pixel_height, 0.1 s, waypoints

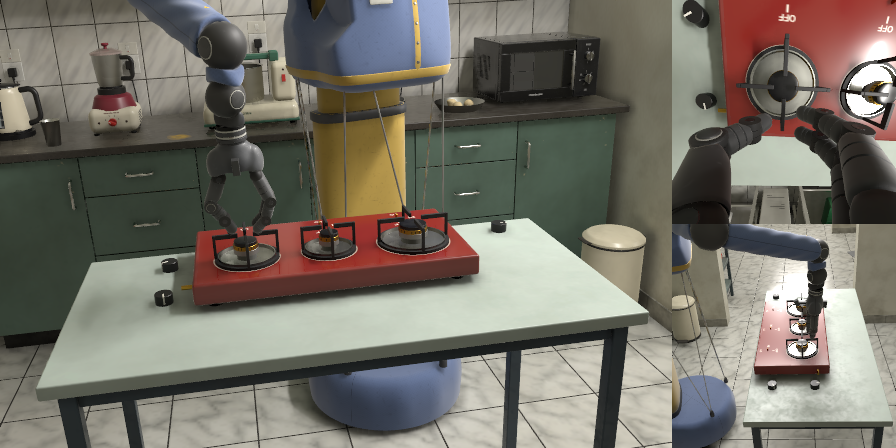R -211 475 1321, 3 100 8, 98 -5 17, 30, tips 0 -27 176, 15 25 178, -15 26 177. Base. Camera 632, -2 34 94, 100 5 0

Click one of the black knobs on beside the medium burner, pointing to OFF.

R243222158499500501507t500495500i500505500m500505500 B500500500
